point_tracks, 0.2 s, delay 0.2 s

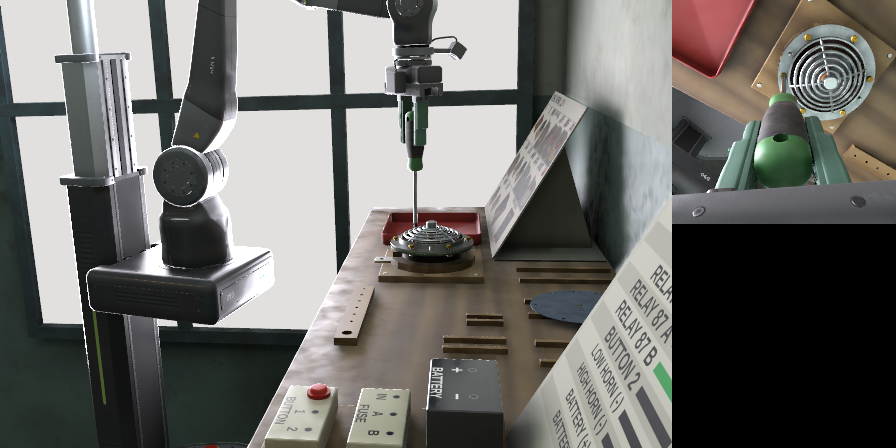R 134 -150 1295, 3 97 23, 47 19 -86, 31. Base. Camera 378, -4 -97 -23
0: (411.8, 65.4, 1.267)
1: (404.2, 135.0, 1.317)
2: (420.7, 137.6, 1.273)
base: (0.000, 0.000, 0.000)

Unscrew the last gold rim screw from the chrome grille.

0: (412.9, 67.4, 1.268)
1: (401.9, 138.3, 1.299)
2: (425.9, 137.9, 1.292)
